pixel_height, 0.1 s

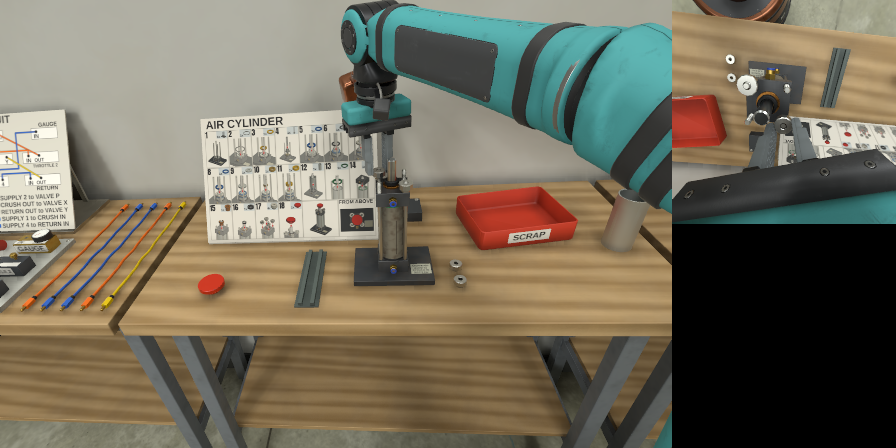R 50 313 649, 0 100 0, -97 0 -25, 23. Base. Camera 539, -5 56 83, 100 9 0

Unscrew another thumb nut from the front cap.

R376166226500425500496 B500500500
